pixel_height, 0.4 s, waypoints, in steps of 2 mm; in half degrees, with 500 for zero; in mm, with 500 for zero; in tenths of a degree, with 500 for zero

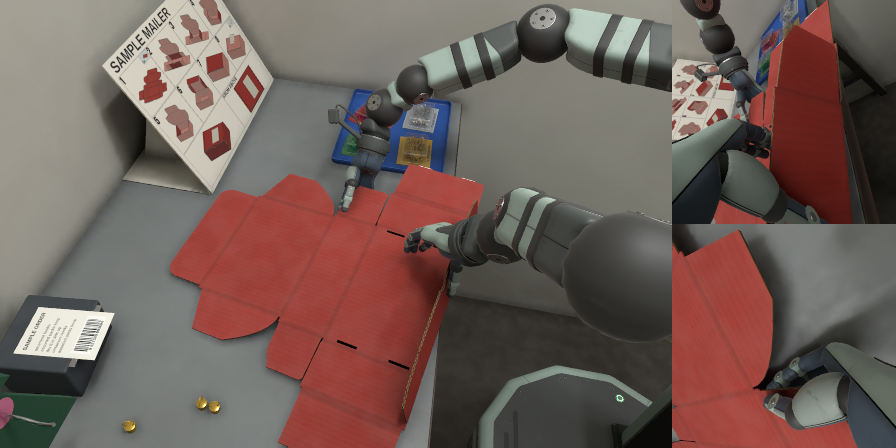R 29 700 687, -28 14 -95, -10 98 18, 0, tips 14 35 103, 19 46 104, 4 43 105, -10 41 102. L 168 670 528, -13 99 -5, 40 0 -92, 81, tips 12 10 103, 18 -87 105, 3 -90 106, -10 -90 102. Base. Camera 1504, 1 73 68, 100 -2 0

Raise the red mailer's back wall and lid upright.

R345208402500500500500t500522489i499491496m501488493r500496498 L439253438500503499499t501500500i500499500m500500500r500500500 B500500500
